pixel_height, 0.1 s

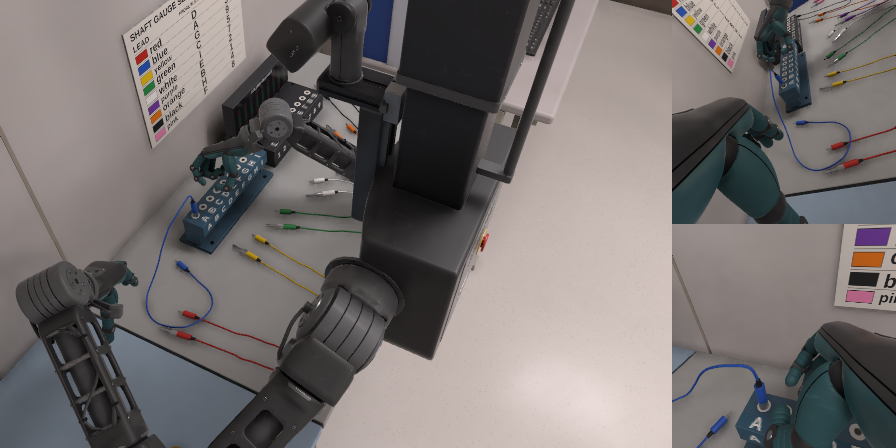R -251 1000 957, -25 81 -54, -92 -2 40, 12, tips 18 28 106, 17 66 108, 7 43 74, -10 40 66. L -350 922 589, 0 100 0, -10 0 -100, 96, tips 15 12 123, 21 -106 124, 4 -106 125, -13 -107 122. Base. Camera 1148, 3 76 65, 100 -3 0

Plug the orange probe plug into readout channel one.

R225177175515492502501t500500500i500500500m500500500r500500499 L119307225 B500500500
